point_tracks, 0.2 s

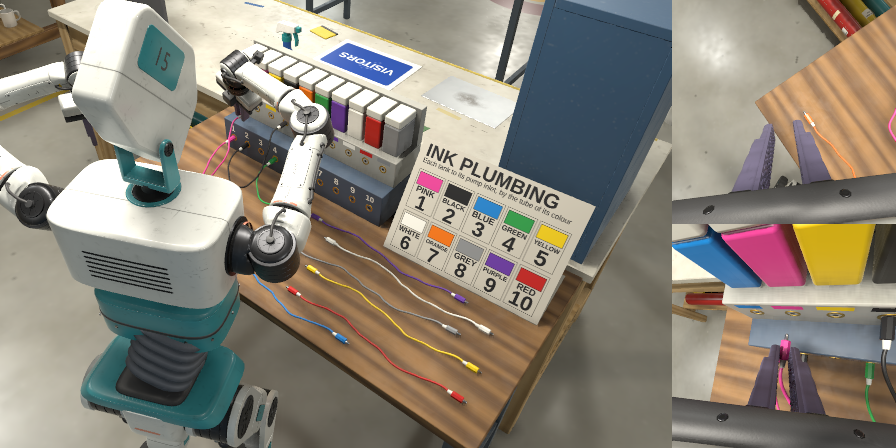R -268 -315 1648, -10 26 96, 71 69 -12, 13. L -594 -218 1462, -19 43 88, 90 -27 33, 26. Base. Camera 1071, 3 -73 -69
0: (238.6, 92.6, 1.533)
1: (237.3, 108.9, 1.650)
2: (245.2, 116.6, 1.646)
10: (92.0, 108.0, 1.357)
11: (109.8, 134.8, 1.470)
12: (91.2, 138.8, 1.455)
base: (0.000, 0.000, 0.000)

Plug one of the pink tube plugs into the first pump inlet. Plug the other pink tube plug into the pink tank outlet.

0: (242.9, 91.5, 1.541)
1: (242.9, 109.0, 1.658)
2: (247.8, 113.8, 1.656)
10: (91.7, 108.3, 1.355)
11: (109.0, 135.4, 1.467)
12: (90.4, 139.5, 1.452)
